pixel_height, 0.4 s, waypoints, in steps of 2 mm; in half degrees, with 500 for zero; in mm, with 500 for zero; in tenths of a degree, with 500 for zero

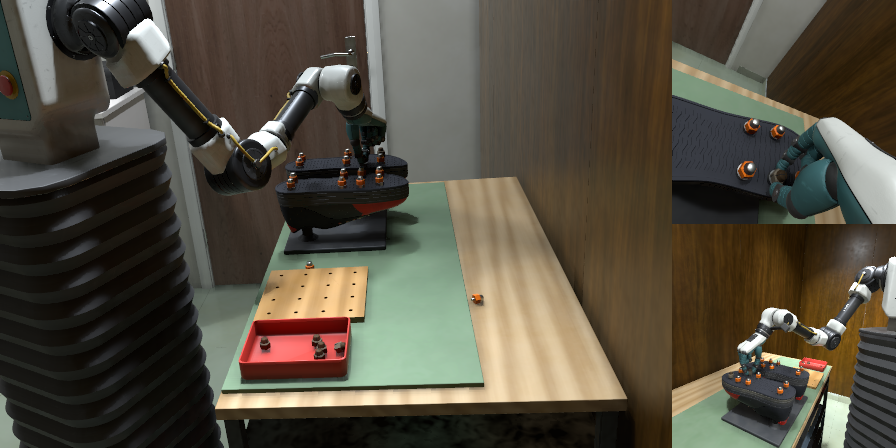R 22 474 1531, 1 100 0, 45 0 89, 5, tips 14 33 124, 16 60 125, 7 46 62, -10 43 55, -22 42 51. Base. Camera 1439, -3 38 92, 100 9 0

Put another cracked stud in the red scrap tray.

R363157482500424500495t502517494i502485495m500500500r500500500l500500500 B500500500
